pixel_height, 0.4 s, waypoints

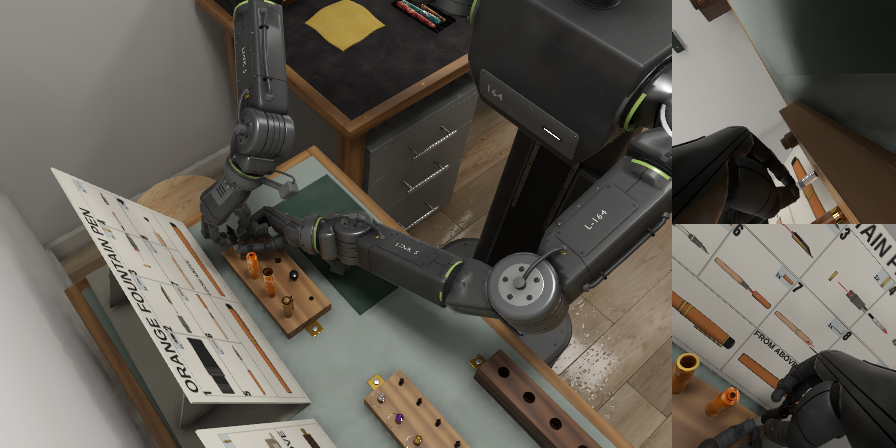R -167 814 560, 6 100 6, -86 8 -51, 16, tips 13 25 104, 20 54 105, 5 54 105, -8 33 50, -18 33 45. L -157 863 568, -89 24 -40, 41 -1 -91, 0, tips 14 -35 103, 14 -45 104, 6 -37 58, -8 -34 51, -18 -34 46. Base. Camera 917, 0 81 58, 100 0 0

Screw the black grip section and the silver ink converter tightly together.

R230232103494389494504t500498500i500502501m501502500r500501505l500500502 L240246054500500500500t500497499i500504499m500500499r500500500l500500500 B500500500
